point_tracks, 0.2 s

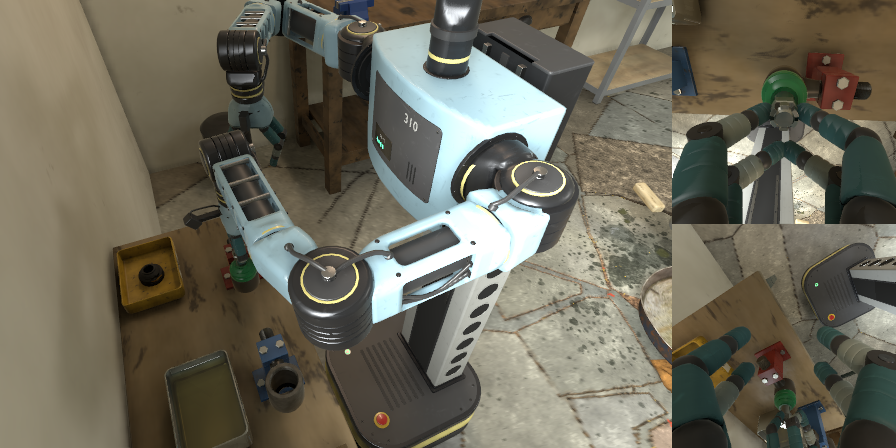R -164 -146 903, 0 69 72, 99 7 -7, 56, tips 19 -36 131, 19 36 131, -19 37 131, -19 -36 131. L -167 48 819, 0 69 72, -43 -65 63, 17, tips 19 17 130, 19 -16 131, -19 -5 126, -19 5 126. Base. Camera 778, 0 -69 -72
0: (248.2, 101.9, 0.816)
1: (239.1, 152.1, 0.906)
2: (274.6, 154.2, 0.900)
3: (0.019, -0.036, 0.131)
4: (0.019, 0.036, 0.131)
5: (-0.019, 0.037, 0.131)
6: (-0.019, -0.036, 0.131)
10: (236.4, 202.5, 0.732)
11: (244.3, 241.6, 0.830)
12: (250.1, 255.0, 0.807)
13: (0.019, 0.017, 0.130)
14: (0.019, -0.016, 0.131)
15: (-0.019, -0.005, 0.126)
16: (-0.019, 0.005, 0.126)
base: (0.000, 0.000, 0.000)

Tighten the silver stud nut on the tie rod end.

0: (248.7, 101.7, 0.816)
1: (239.4, 151.9, 0.906)
2: (275.0, 154.0, 0.900)
5: (-0.019, 0.036, 0.131)
10: (237.8, 203.6, 0.728)
11: (248.3, 245.1, 0.822)
12: (248.3, 254.1, 0.807)
13: (0.019, -0.011, 0.115)
14: (0.020, 0.025, 0.101)
15: (-0.019, 0.023, 0.106)
16: (-0.019, -0.022, 0.106)
